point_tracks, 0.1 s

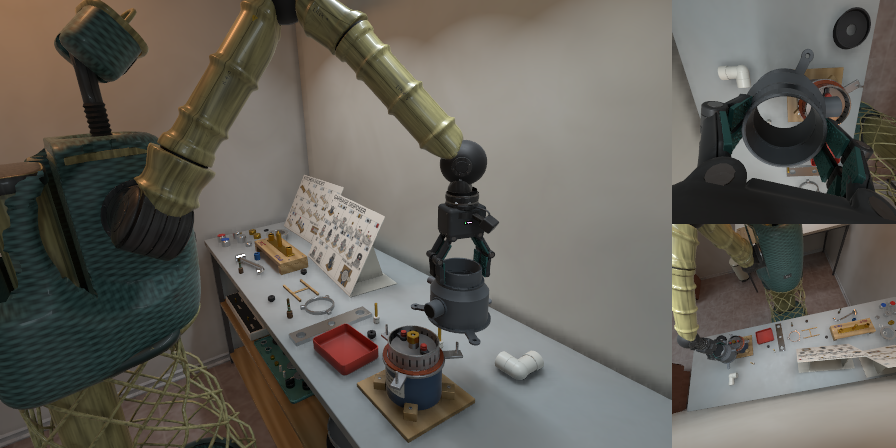R 262 100 819, 7 95 32, -98 12 -15, 87. Base. Camera 667, -7 -95 -32
0: (460.3, 216.4, 0.781)
1: (481.7, 266.7, 0.827)
2: (434.8, 273.8, 0.811)
base: (0.000, 0.000, 0.000)

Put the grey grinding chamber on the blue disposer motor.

0: (455.7, 215.9, 0.778)
1: (472.1, 265.8, 0.829)
2: (435.5, 274.1, 0.804)
